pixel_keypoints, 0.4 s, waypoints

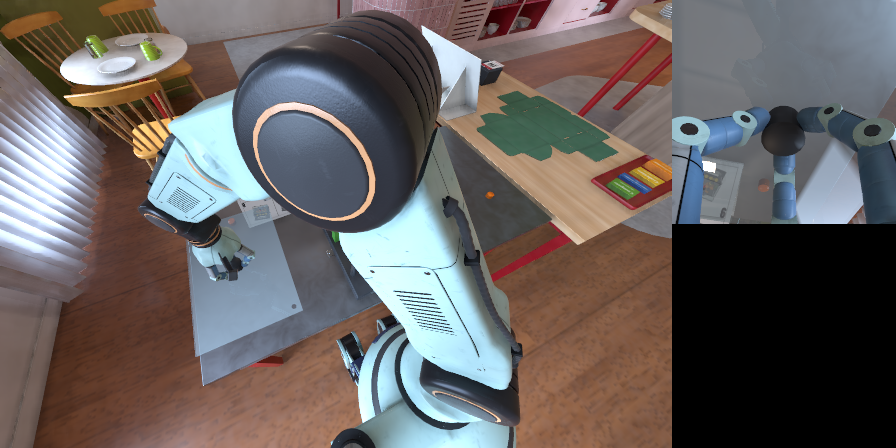R -259 103 578, 0 53 85, -99 12 -8, 24, tips 0 -21 145, 17 10 145, -17 10 145. Base. Camera 1489, 0 -53 -85

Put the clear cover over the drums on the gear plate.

R367505397398542415385545417t500525486i472484480m529483479 B500500500
